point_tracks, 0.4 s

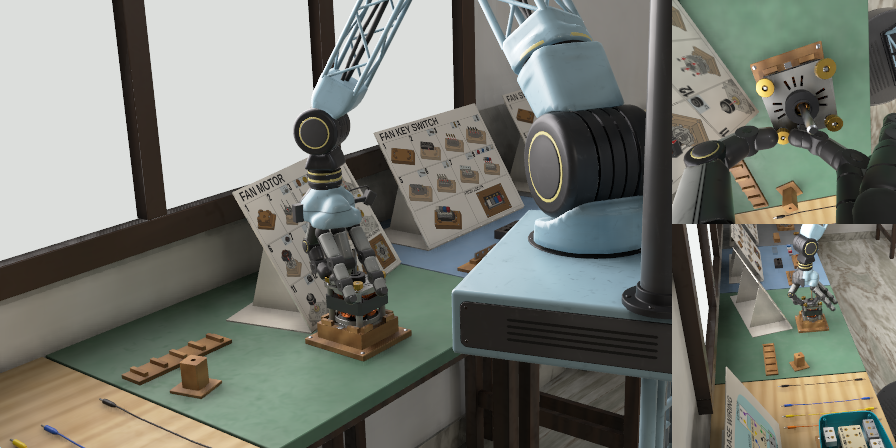R -9 100 1782, 5 96 29, 48 23 -85, 11, tips 0 -19 159, 30 125 157, 0 15 162, -30 124 157. Base. Camera 1524, -6 -96 -29
0: (326.2, 214.8, 1.747)
1: (325.9, 276.5, 1.795)
2: (334.2, 281.2, 1.769)
3: (0.000, -0.019, 0.159)
4: (0.030, 0.125, 0.157)
5: (0.000, 0.015, 0.162)
6: (-0.030, 0.124, 0.157)
base: (0.000, 0.000, 0.000)

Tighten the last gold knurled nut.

0: (326.2, 217.5, 1.748)
1: (328.8, 279.6, 1.792)
2: (331.2, 283.2, 1.773)
3: (0.000, -0.010, 0.153)
4: (0.030, 0.117, 0.163)
5: (0.000, -0.002, 0.152)
6: (-0.030, 0.117, 0.163)
